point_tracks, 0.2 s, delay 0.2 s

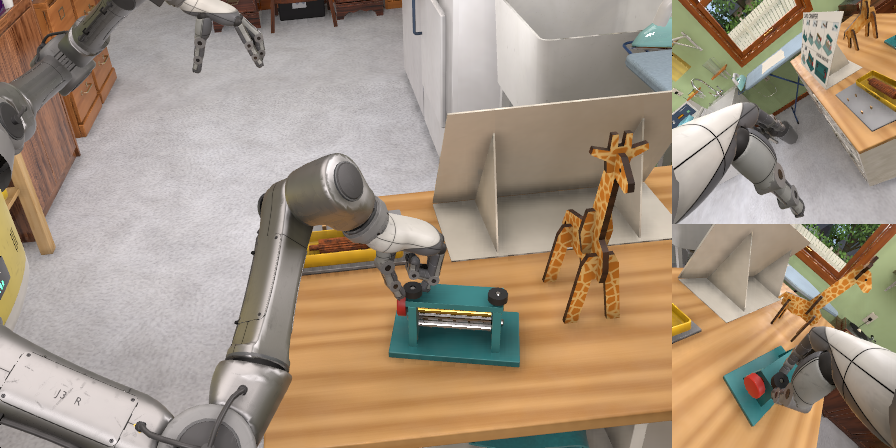R 111 90 1020, 10 81 57, 96 -23 15, 12, tips 15 31 134, 17 69 135, 7 48 68, -11 47 60. L -214 -316 1402, 8 83 55, -98 16 -10, 104, tips 9 10 133, 25 -112 135, 6 -113 135, -11 -113 131. Camera 758, -8 -83 -55
0: (408.4, 217.4, 0.951)
1: (401.6, 288.3, 1.018)
2: (422.4, 283.0, 1.022)
3: (0.015, 0.031, 0.134)
4: (0.017, 0.069, 0.135)
5: (0.007, 0.048, 0.068)
6: (-0.011, 0.047, 0.060)
10: (216.1, 1.8, 1.336)
11: (195.3, 67.1, 1.396)
12: (257.8, 58.4, 1.409)
13: (0.009, 0.010, 0.133)
14: (0.025, -0.112, 0.135)
15: (0.006, -0.113, 0.135)
16: (-0.011, -0.113, 0.131)

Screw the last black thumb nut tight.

0: (408.5, 217.0, 0.951)
1: (400.4, 288.4, 1.017)
2: (423.8, 282.4, 1.023)
3: (0.015, 0.028, 0.134)
4: (0.017, 0.072, 0.135)
10: (216.1, 1.7, 1.336)
11: (195.3, 67.1, 1.396)
12: (257.8, 58.4, 1.408)
